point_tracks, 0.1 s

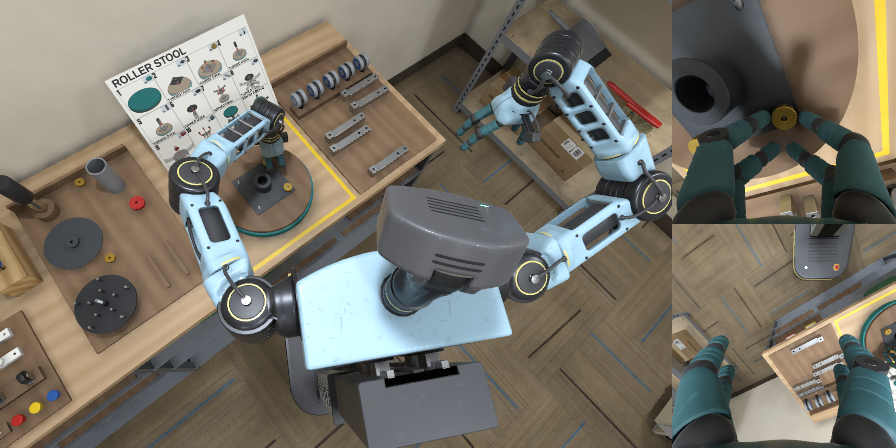R 340 -193 822, -9 35 93, -98 12 -14, 112, tips 19 -66 131, 19 66 131, -19 66 131, -19 -66 131. L -191 -194 1141, -9 35 93, -31 -90 31, 29, tips 19 23 131, 19 -22 131, -19 -11 128, -19 10 127. Base. Camera 1861, 9 -35 -93
0: (520.6, 98.5, 0.710)
1: (518.1, 132.2, 0.831)
2: (462.2, 137.4, 0.813)
3: (0.019, -0.066, 0.131)
4: (0.019, 0.066, 0.131)
5: (-0.019, 0.066, 0.131)
6: (-0.019, -0.066, 0.131)
10: (269.2, 136.9, 1.030)
11: (269.9, 152.4, 1.149)
12: (274.1, 166.0, 1.134)
13: (0.019, 0.023, 0.131)
14: (0.019, -0.022, 0.131)
15: (-0.019, -0.011, 0.128)
16: (-0.019, 0.010, 0.127)
base: (0.000, 0.000, 0.000)

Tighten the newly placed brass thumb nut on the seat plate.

0: (520.4, 98.6, 0.710)
1: (517.9, 132.3, 0.831)
2: (462.1, 137.4, 0.813)
10: (267.6, 134.6, 1.032)
11: (265.9, 152.9, 1.148)
12: (275.2, 161.1, 1.141)
13: (0.019, 0.019, 0.131)
14: (0.019, -0.017, 0.131)
15: (-0.019, -0.016, 0.132)
16: (-0.019, 0.015, 0.131)
